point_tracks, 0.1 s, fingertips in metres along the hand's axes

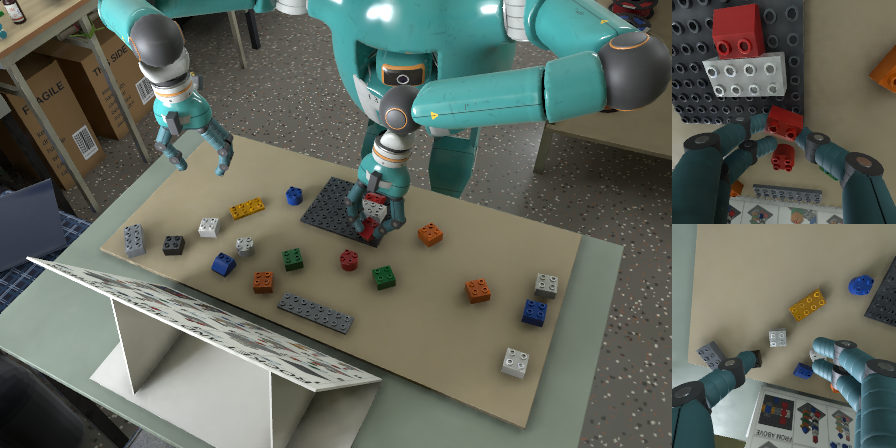R -234 -105 957, 8 66 75, 99 4 -14, 54, tips 0 -36 146, 12 35 146, -12 35 146. L 61 3 976, -17 74 65, 81 48 -34, 17, tips 0 17 145, 12 -20 147, -12 -14 146. Base. Camera 784, -8 -66 -75
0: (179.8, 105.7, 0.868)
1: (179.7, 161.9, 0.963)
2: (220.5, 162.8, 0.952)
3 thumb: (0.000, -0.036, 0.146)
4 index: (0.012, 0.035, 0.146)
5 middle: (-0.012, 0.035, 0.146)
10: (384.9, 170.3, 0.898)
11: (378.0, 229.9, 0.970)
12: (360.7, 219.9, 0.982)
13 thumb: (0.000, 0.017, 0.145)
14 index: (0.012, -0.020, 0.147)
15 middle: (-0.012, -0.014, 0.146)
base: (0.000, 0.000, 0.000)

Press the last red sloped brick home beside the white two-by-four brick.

0: (179.8, 105.7, 0.867)
1: (179.6, 161.9, 0.962)
2: (220.6, 162.9, 0.952)
10: (380.3, 167.2, 0.902)
11: (372.0, 225.5, 0.975)
12: (361.5, 221.0, 0.980)
13 thumb: (0.000, 0.010, 0.143)
14 index: (0.012, -0.014, 0.145)
15 middle: (-0.012, -0.011, 0.145)
